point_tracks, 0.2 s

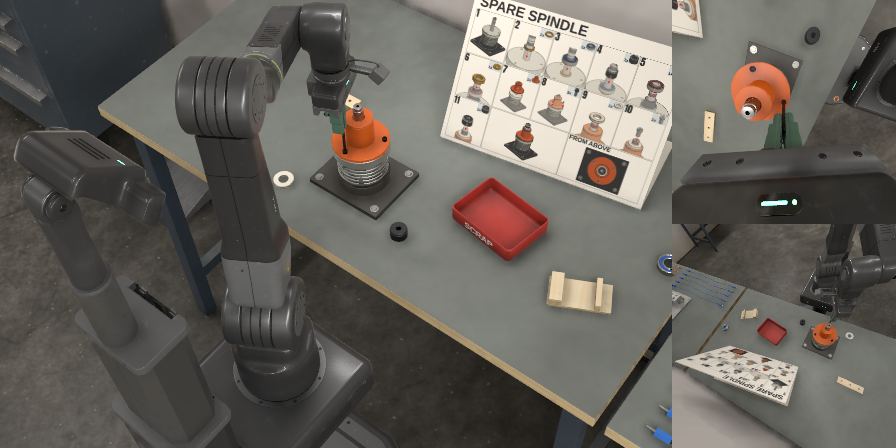R 6 -180 1620, 9 62 78, -29 77 -57, 4. Base. Camera 1349, -9 -62 -78
0: (331.9, 74.0, 1.526)
1: (340.2, 118.9, 1.627)
2: (336.3, 128.4, 1.613)
base: (0.000, 0.000, 0.000)

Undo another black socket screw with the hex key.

0: (331.6, 75.5, 1.525)
1: (336.8, 121.2, 1.625)
2: (339.3, 128.8, 1.612)
